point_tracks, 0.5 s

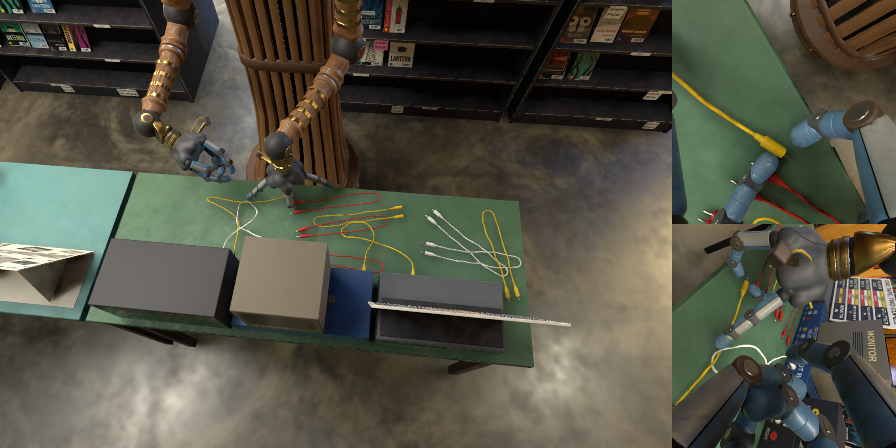R -350 -163 1303, 83 52 18, -19 58 -79, 0, tips 0 17 153, 17 0 179, 0 -24 111, -17 0 179. L -161 -111 1436, 3 41 91, -14 -90 41, 25, tips 0 22 163, 144 0 160, 0 -22 163, -146 0 157. Base. Camera 2061, -3 -41 -91
0: (193.5, 151.9, 1.281)
1: (228.0, 171.0, 1.311)
2: (225.5, 173.9, 1.295)
3: (0.000, 0.017, 0.153)
4: (0.017, 0.000, 0.179)
5: (0.000, -0.024, 0.111)
6: (-0.017, 0.000, 0.179)
10: (284.8, 174.3, 1.326)
11: (289.2, 186.4, 1.445)
12: (290.3, 197.4, 1.427)
13: (0.000, 0.022, 0.163)
14: (0.144, 0.000, 0.160)
15: (0.000, -0.022, 0.163)
16: (-0.146, 0.000, 0.157)
base: (0.000, 0.000, 0.000)

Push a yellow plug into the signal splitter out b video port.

0: (193.5, 152.0, 1.281)
1: (228.0, 171.1, 1.311)
2: (225.5, 174.0, 1.295)
3: (0.000, 0.020, 0.150)
4: (0.017, -0.001, 0.179)
5: (0.000, -0.026, 0.113)
6: (-0.017, 0.000, 0.178)
10: (284.8, 173.7, 1.335)
11: (289.0, 185.6, 1.453)
12: (290.2, 196.8, 1.435)
14: (0.147, 0.000, 0.157)
15: (0.000, -0.023, 0.163)
